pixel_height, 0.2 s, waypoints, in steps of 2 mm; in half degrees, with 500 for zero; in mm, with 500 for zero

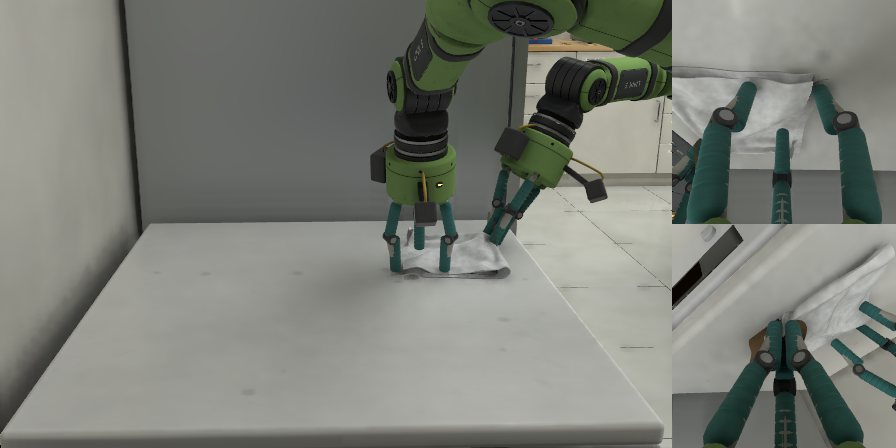R 215 326 1020, -47 86 -20, 5 -20 -98, 4. L 105 329 946, 4 98 22, -90 13 -41, 57. Camera 1199, 0 29 96, 100 0 0

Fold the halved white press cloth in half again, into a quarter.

R494233437500500500496 L419240444500500500500
